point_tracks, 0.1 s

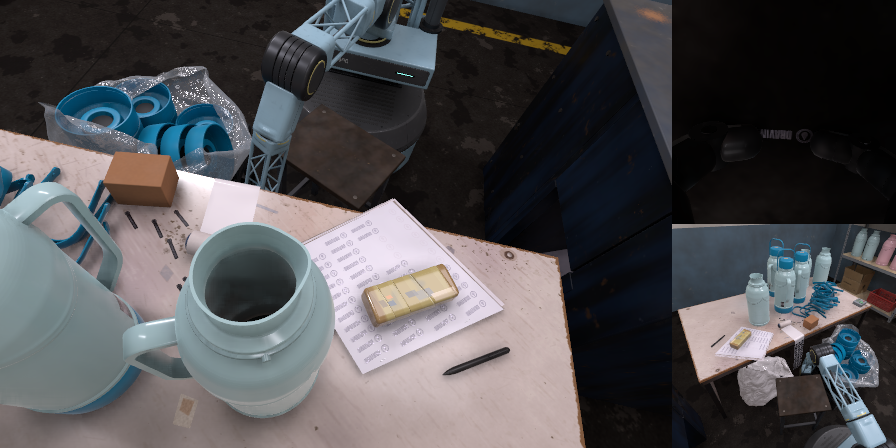R -269 117 1338, -10 50 86, -13 -86 49, 35, tips 0 -29 157, 30 125 157, 0 30 159, -30 124 157. Camera 1237, 12 -51 -85
0: (258.9, 239.9, 1.235)
1: (261.8, 261.9, 1.325)
2: (261.4, 248.2, 1.352)
3: (0.000, -0.029, 0.157)
4: (0.030, 0.125, 0.157)
5: (0.000, 0.030, 0.159)
6: (-0.030, 0.124, 0.157)

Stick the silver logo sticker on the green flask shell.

0: (259.1, 240.2, 1.240)
1: (262.1, 261.4, 1.331)
2: (261.7, 248.9, 1.356)
3: (0.000, -0.027, 0.156)
4: (0.030, 0.118, 0.162)
5: (0.000, 0.026, 0.158)
6: (-0.030, 0.118, 0.163)
